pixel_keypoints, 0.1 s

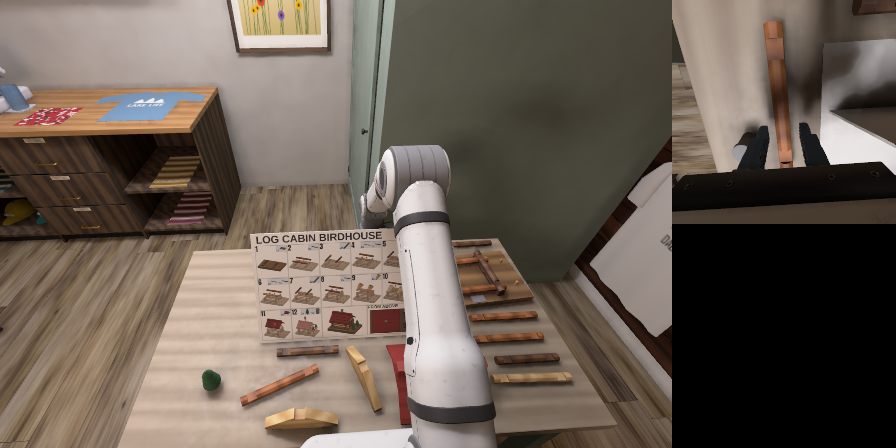R 104 118 1001, 0 75 66, 9 66 -75, 36. Base. Head -4 42. Camera 793, 0 -75 -66

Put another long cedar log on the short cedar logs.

R534518512 B500500500
